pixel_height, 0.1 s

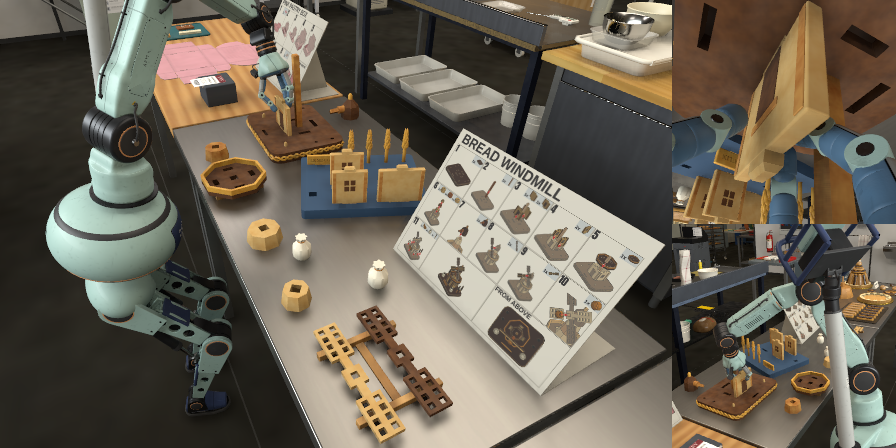R -156 578 1344, 31 89 -34, 90 -16 40, 23, tips 0 -35 146, 10 6 148, -11 6 148. Base. Camera 690, 0 61 79, 100 0 0

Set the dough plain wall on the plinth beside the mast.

R284103112500500500505t500495500i501500500m498501500 B500500500
